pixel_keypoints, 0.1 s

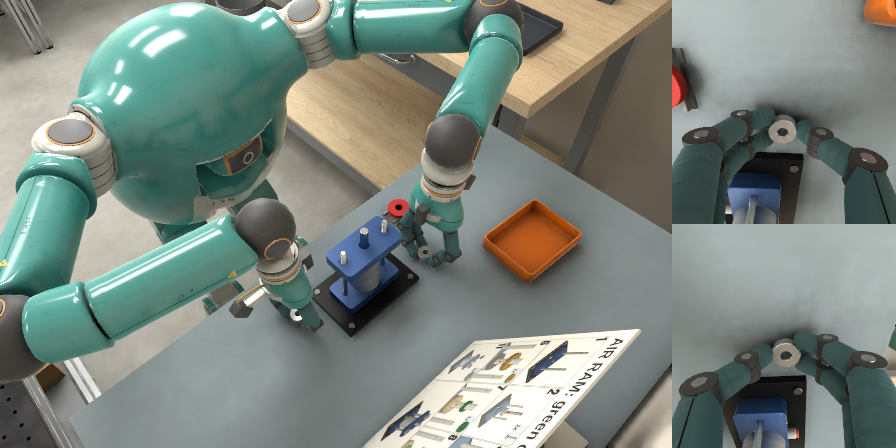R -58 137 823, 11 56 82, -66 -57 48, 18, tips 0 -18 145, 12 17 146, -12 17 146. L 148 46 882, -2 66 75, 66 57 -48, 17, tips 0 18 146, 12 -16 146, -12 -16 147. Base. Camera 749, -4 -61 -79

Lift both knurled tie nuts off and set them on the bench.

R446570489470641489452614492t500497500i500504500m500503500 L600459490598547489579524492t500503500i500496501m500497500 B500500500
